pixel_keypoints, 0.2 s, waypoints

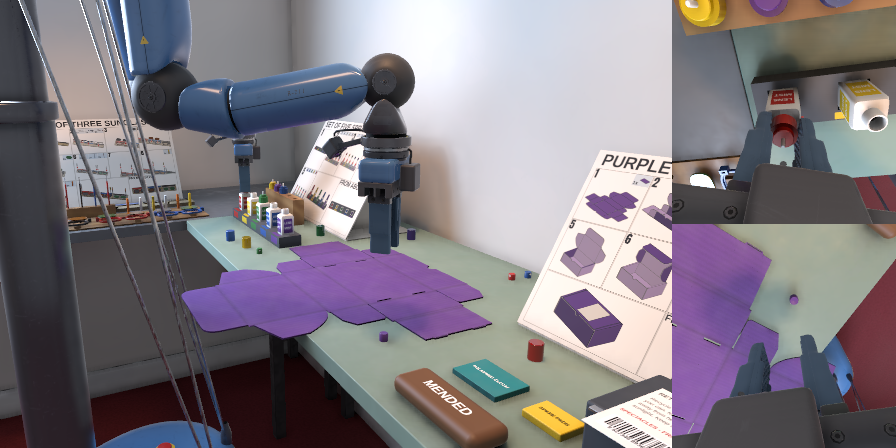R 71 25 807, 1 97 24, -39 23 -89, 30. L -257 -105 1577, 0 97 24, 15 24 -96, 23. Base. Camera 366, -1 -97 -24

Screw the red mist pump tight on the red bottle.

R549401500553518500542531500 L407379500407444507411442493 B500500500
